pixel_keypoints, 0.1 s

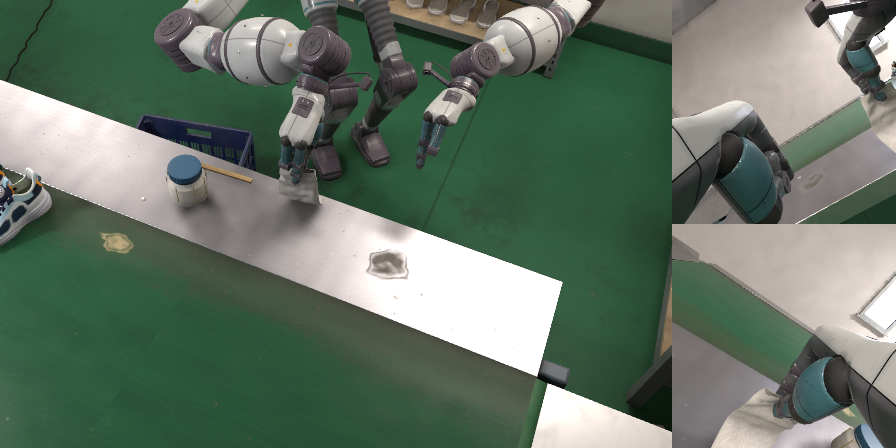R -81 -105 1409, -15 77 61, -39 53 -76, 0, tips 21 47 155, 25 66 155, 9 56 79. L 185 -133 1447, -30 92 25, 29 -16 94, 0, tips 30 -54 100, 26 -59 153, 8 -54 93. Camera 1997, 4 -60 -80

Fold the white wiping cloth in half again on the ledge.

R467336488464406493459415490t502520493i502485495m500500500 L605324500t500499500i500499500m501499500
